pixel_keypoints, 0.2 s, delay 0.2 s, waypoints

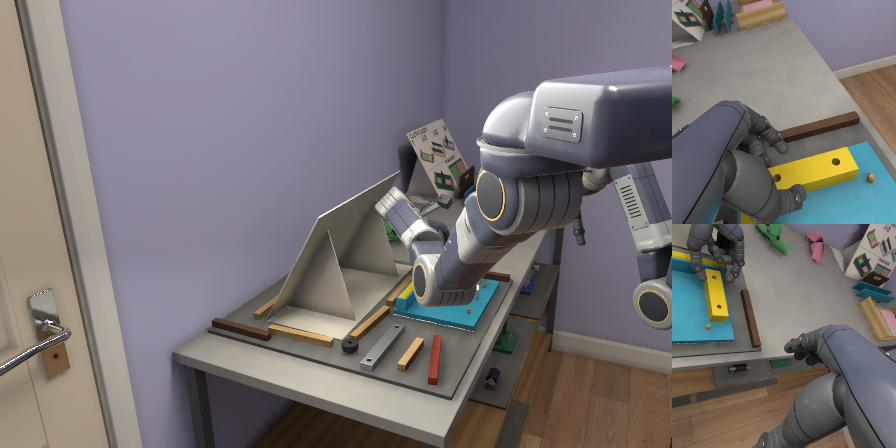R 491 17 1176, 4 95 32, -37 -28 89, 96, tips 15 -12 123, 21 106 124, 4 106 125, -13 107 122, -28 104 102. L 283 90 1321, 47 86 18, -39 39 -84, 22, tips 15 -21 124, 15 -73 125, 7 -44 74, -10 -40 66, -22 -39 60. Base. Camera 596, -4 -95 -32

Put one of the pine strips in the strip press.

R727431499742522499703499499 L599490464613560484610550482t500496500i500506500m500500500r500500500l500500500 B500500499
